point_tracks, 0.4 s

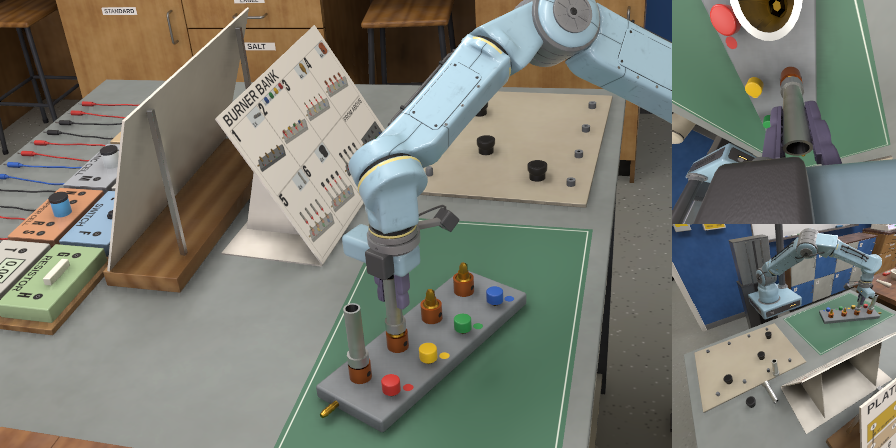R 87 101 1260, 11 85 52, -74 -27 61, 22. Base. Camera 860, -11 -85 -52
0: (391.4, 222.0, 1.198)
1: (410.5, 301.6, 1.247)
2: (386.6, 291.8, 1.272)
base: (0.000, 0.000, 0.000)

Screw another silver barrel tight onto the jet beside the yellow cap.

0: (389.5, 223.2, 1.196)
1: (403.4, 303.5, 1.245)
2: (389.9, 292.3, 1.271)
